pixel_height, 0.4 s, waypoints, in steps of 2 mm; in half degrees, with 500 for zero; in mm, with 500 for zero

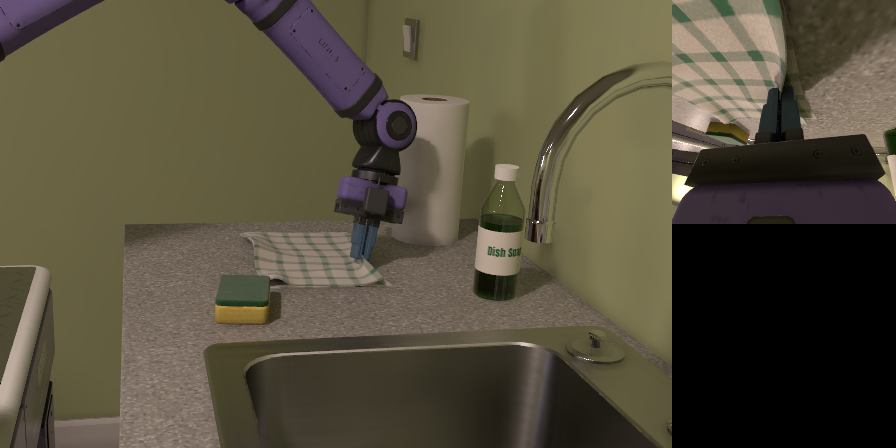R 55 398 1235, -14 95 -29, 98 18 10, 2. Camera 1334, 1 28 96, 100 -5 0

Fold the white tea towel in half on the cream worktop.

R363250469499500502528
